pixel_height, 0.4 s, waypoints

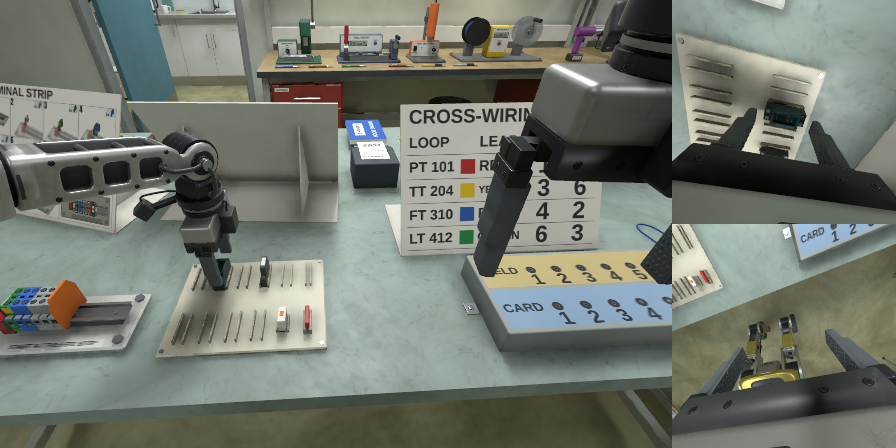R 168 158 169, 0 100 0, 100 0 -6, 110. L -209 414 434, 0 100 1, -6 -1 100, 74. Base. Camera 465, 0 60 80, 100 0 0

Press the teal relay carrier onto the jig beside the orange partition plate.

R575258307 L221268034 B500500500
